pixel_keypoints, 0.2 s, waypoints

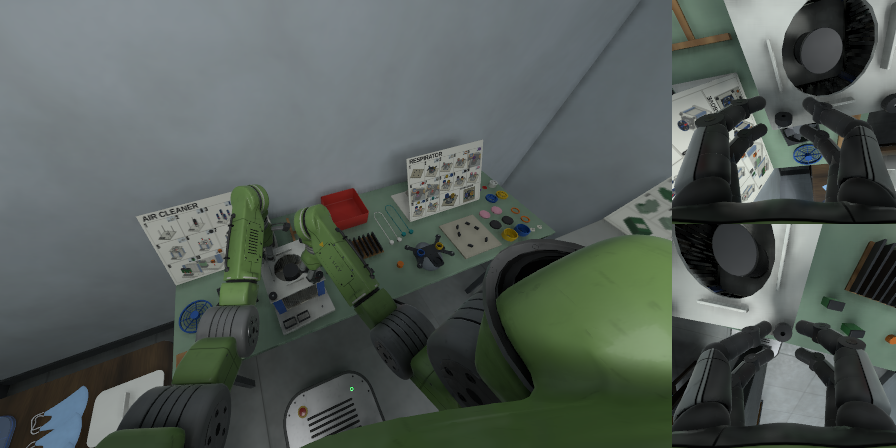R -53 152 753, 0 62 79, 77 -50 39, 26, tips 18 -21 146, 18 21 146, -18 21 146, -18 -21 146. L -236 96 799, -5 62 78, 19 77 -60, 40, tips 19 28 147, 18 -28 147, -18 -28 146, -18 28 146. Base. Head -21 52. Camera 883, 0 -62 -79

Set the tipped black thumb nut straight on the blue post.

R480540500476576497489562502t500500500i500500500m500500500r500500500 L424510502431553498431528506t500500500i500500500m500500500r500500500 B500500500 E500500
